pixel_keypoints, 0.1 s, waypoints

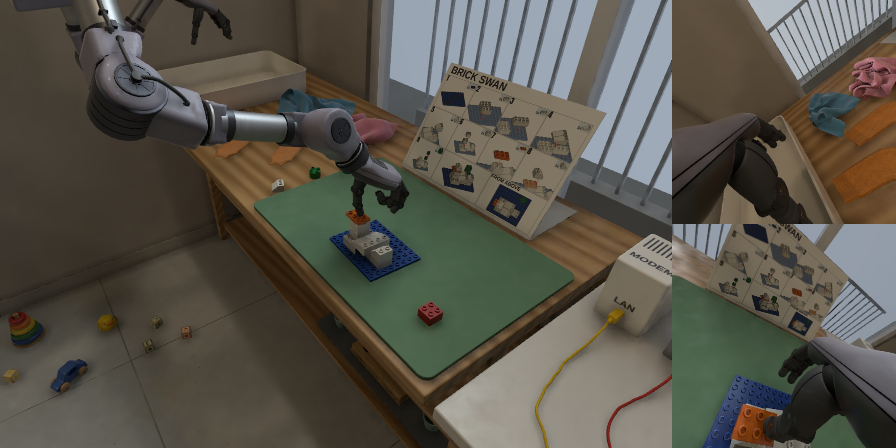R 85 -34 933, 1 80 60, 96 -18 23, 55, tips 15 12 125, 24 81 125, 5 82 125, -11 40 66, -27 38 60. L -396 -591 1418, 1 80 60, -82 35 -46, 96, tips 15 12 123, 26 -105 124, 5 -106 125, -16 -106 122, -40 -102 103. Base. Camera 631, -1 -80 -60

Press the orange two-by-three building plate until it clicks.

R542398500522479500557470501t500501500i500500500m500500500r500500500l500500501 L368160500358226500392217500t500500500i500500500m500500500l500500500 B500500500
